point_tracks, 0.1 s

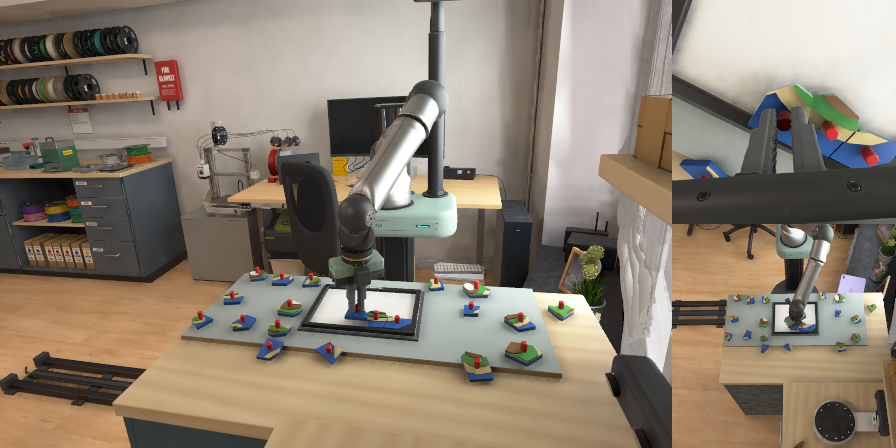R 46 181 969, 2 90 44, 94 -17 29, 11. Base. Camera 544, -6 -95 -31
0: (355.3, 257.4, 0.917)
1: (349.0, 305.1, 0.965)
2: (361.6, 302.2, 0.974)
base: (0.000, 0.000, 0.000)

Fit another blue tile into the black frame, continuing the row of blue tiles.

0: (355.3, 258.7, 0.918)
1: (351.3, 305.8, 0.967)
2: (359.5, 303.8, 0.973)
